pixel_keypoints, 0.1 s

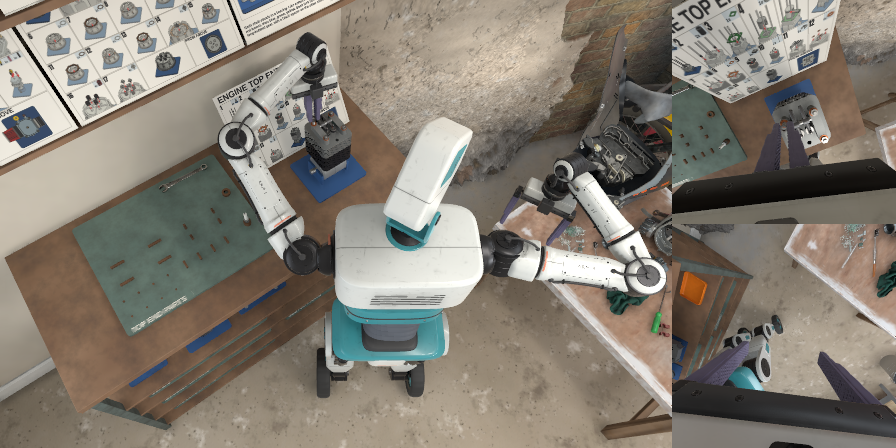R 545 15 1443, -12 60 79, 87 44 -20, 128. L -67 -318 1478, -2 45 89, 93 -31 18, 12. Base. Camera 1465, 2 -45 -89

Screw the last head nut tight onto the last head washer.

L476297502480337501473340503 B500500500
